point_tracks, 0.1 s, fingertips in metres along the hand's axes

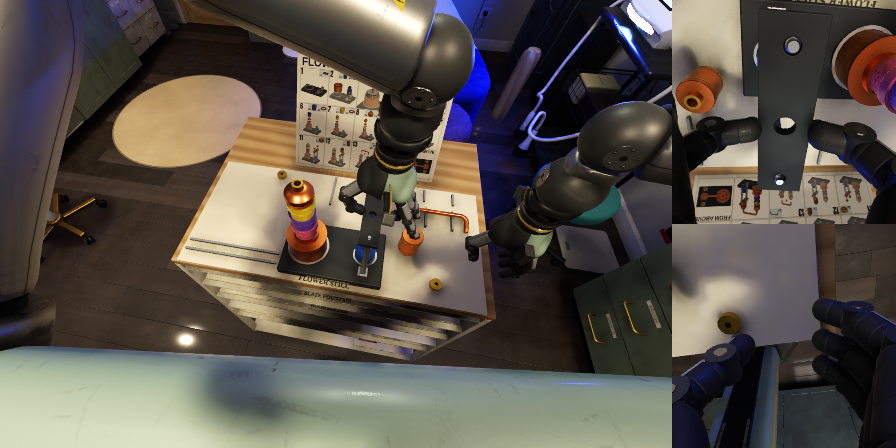R 314 71 573, 0 53 85, 97 22 -13, 40, tips 0 -30 144, 23 28 146, 0 28 146, -23 28 147. L 70 -17 534, -9 52 85, -98 -20 2, 29, tips 0 25 129, 23 -84 143, 0 -22 131, -23 -84 143. Base. Head 3 58. Camera 1515, 0 -53 -85
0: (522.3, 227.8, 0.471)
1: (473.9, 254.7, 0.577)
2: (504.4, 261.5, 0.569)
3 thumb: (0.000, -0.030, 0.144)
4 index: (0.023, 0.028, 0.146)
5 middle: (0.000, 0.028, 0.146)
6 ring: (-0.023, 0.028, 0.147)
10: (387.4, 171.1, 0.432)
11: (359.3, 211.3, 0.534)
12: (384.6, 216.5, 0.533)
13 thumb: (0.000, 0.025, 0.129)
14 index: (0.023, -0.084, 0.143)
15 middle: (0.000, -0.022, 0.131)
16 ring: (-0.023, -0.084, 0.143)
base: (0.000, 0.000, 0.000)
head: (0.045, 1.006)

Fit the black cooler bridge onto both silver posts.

0: (522.4, 227.9, 0.471)
1: (473.9, 254.8, 0.577)
2: (504.5, 261.6, 0.569)
6 ring: (-0.023, 0.028, 0.146)
10: (386.9, 173.6, 0.437)
11: (362.9, 213.7, 0.539)
12: (380.5, 217.3, 0.538)
13 thumb: (0.000, 0.013, 0.124)
14 index: (0.023, -0.089, 0.139)
15 middle: (0.000, -0.004, 0.122)
16 ring: (-0.023, -0.085, 0.142)
